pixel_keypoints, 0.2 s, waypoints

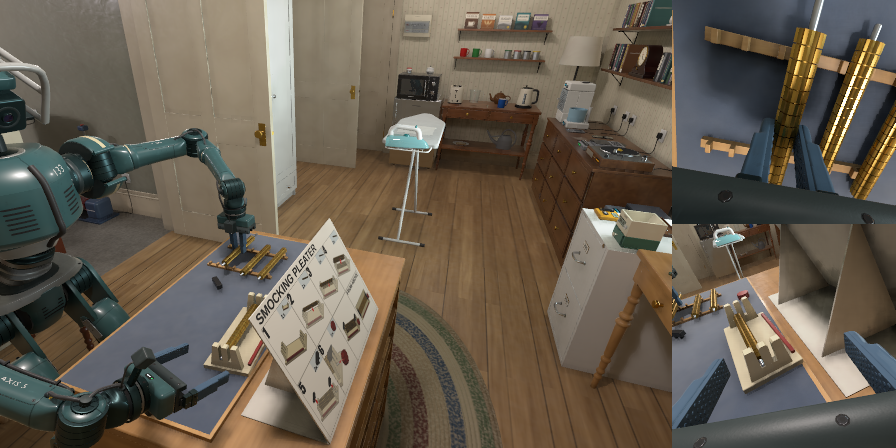R -259 268 732, 54 -10 83, 82 28 -50, 110. L -317 80 1249, -2 89 45, 95 15 -27, 20. Base. Camera 1534, 2 -89 -45

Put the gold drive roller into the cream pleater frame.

R305749500 L398487484405537487401535482 B500500500
